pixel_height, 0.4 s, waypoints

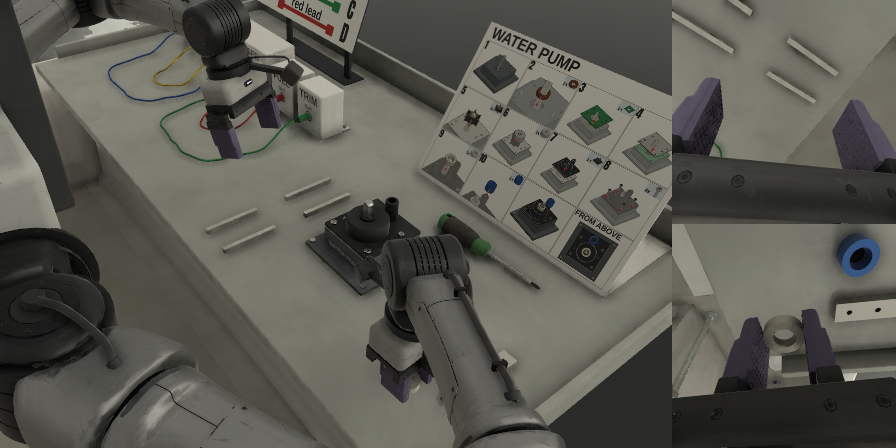R 94 612 458, 0 100 0, 76 0 65, 31. L -127 514 842, 22 97 -13, -50 0 -86, 94. Base. Camera 687, 1 64 77, 100 -1 0

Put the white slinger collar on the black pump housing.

R395287130500500499470 L250134174 B500500500
